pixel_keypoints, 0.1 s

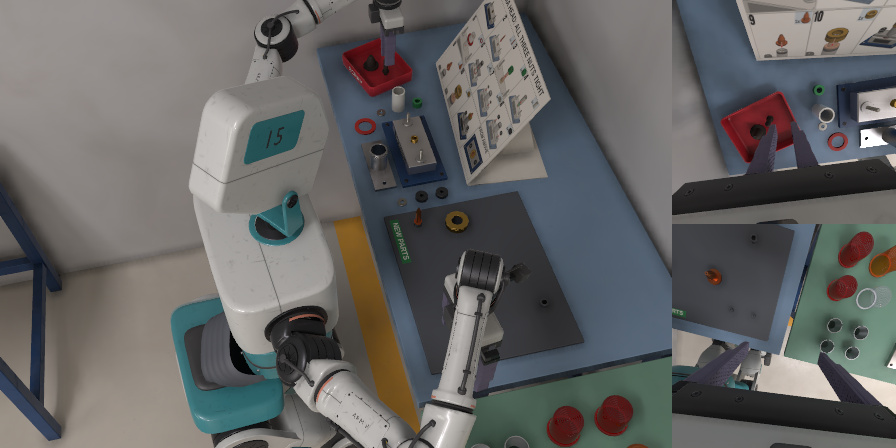R 228 224 1376, 4 59 81, 32 76 -57, 128. L 131 -424 1956, 5 59 81, 20 78 -59, 26. Base. Camera 1425, -4 -59 -81

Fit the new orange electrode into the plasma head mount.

R633637500 L554209481556276481551257482 B500500500
